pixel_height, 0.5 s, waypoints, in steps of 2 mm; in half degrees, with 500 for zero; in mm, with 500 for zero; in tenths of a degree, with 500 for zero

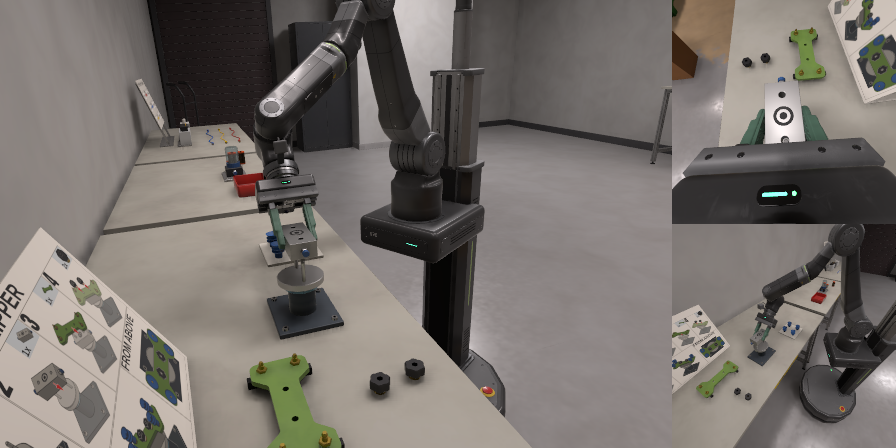R -84 305 745, 22 70 -68, -95 0 -31, 48. Base. Camera 1323, -2 35 94, 100 5 0

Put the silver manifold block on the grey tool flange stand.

R297251495500500500482 B500500500
